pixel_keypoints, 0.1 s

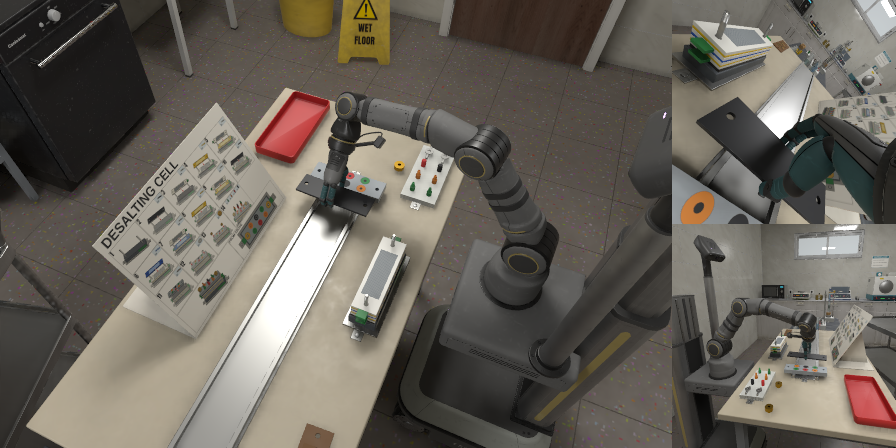R -1 -70 1257, 0 59 81, -48 71 -52, 52, tips 10 4 104, 17 68 105, 4 69 105. Base. Camera 1033, 0 -60 -80

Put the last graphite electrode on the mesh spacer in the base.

R500389469508434467492455475t500510500i500496500m500493499 B500500500
